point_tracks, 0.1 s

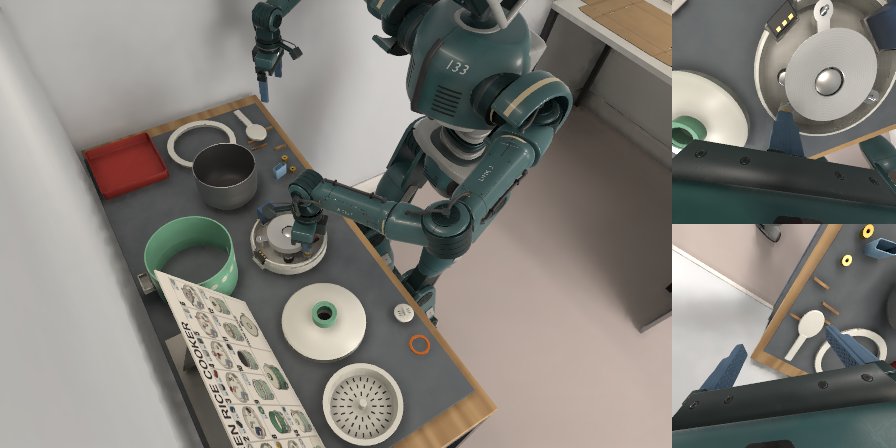R -185 -399 1415, -5 61 79, -24 76 -60, 110. L -69 53 1174, -5 61 79, 21 -77 60, 0. Base. Camera 1046, 5 -61 -79
0: (268.1, 47.0, 1.320)
1: (277.7, 71.1, 1.454)
2: (263.3, 98.0, 1.376)
10: (306.4, 213.8, 1.079)
11: (307.2, 241.8, 1.180)
12: (305.2, 248.5, 1.168)
base: (0.000, 0.000, 0.000)

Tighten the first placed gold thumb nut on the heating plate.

0: (268.0, 47.2, 1.320)
1: (277.6, 71.2, 1.454)
2: (263.2, 98.2, 1.376)
10: (306.4, 213.6, 1.079)
11: (308.0, 241.6, 1.180)
12: (305.0, 248.0, 1.168)
